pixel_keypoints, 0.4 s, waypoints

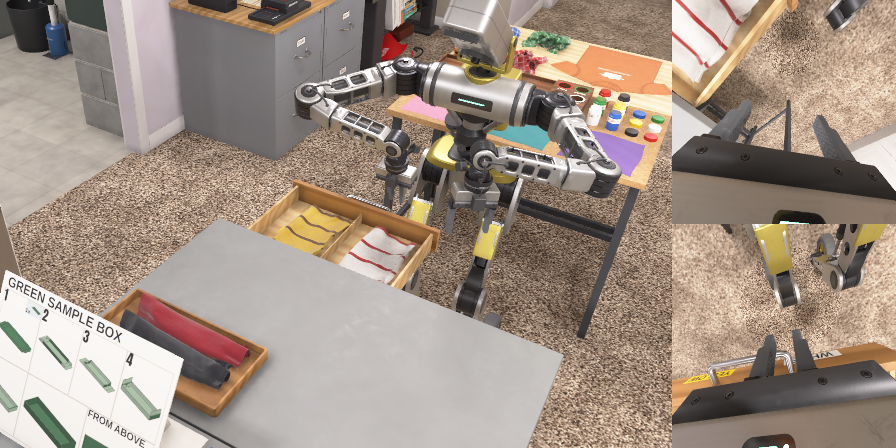R 181 -81 2056, 7 67 74, 87 32 -37, 24. L 335 9 1764, -8 83 55, 99 1 14, 87. Base. Camera 1952, 5 -80 -59

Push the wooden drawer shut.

R546420518541460517554466517 L660441498672494507630506490 B501500500
